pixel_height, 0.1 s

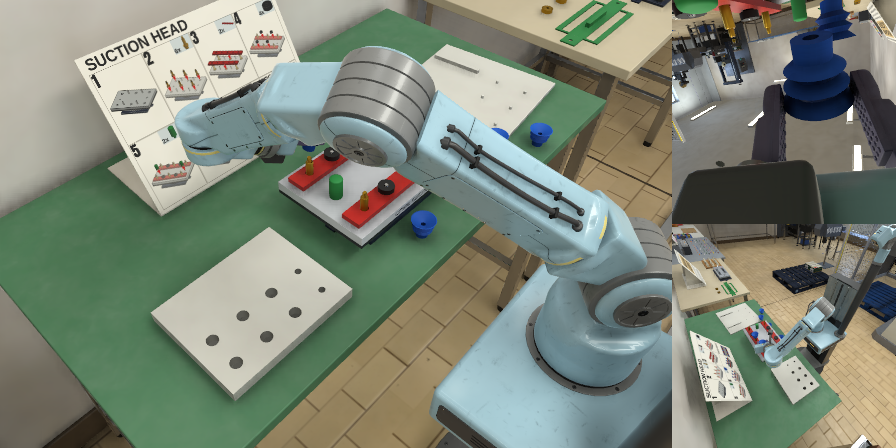R -32 588 740, 77 43 47, -52 0 85, 42. Base. Camera 769, 0 73 68, 100 0 0

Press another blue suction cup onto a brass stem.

R315139177500500500491 B500500500
